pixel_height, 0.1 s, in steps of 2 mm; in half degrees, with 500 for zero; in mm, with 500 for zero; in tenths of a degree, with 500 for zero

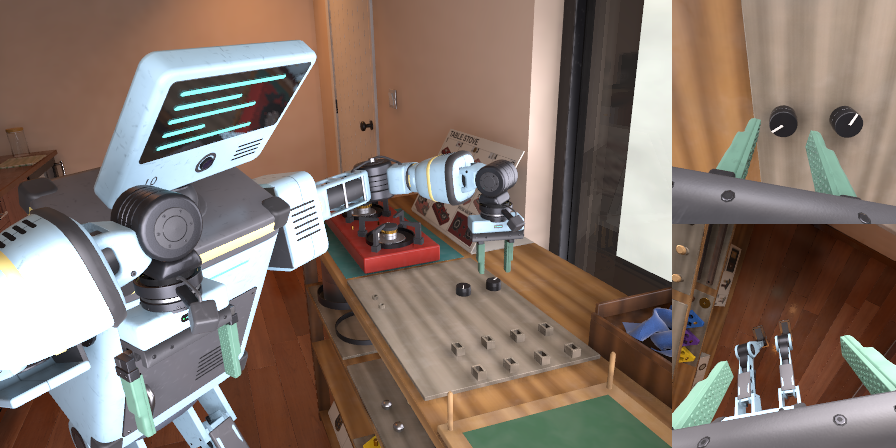R -195 370 502, 0 100 0, -63 0 -78, 110. L 320 517 1088, 0 100 0, -100 0 1, 47. Base. Camera 1479, -3 33 94, 100 8 0

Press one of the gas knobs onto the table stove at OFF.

R191391555 L493267479 B500500500
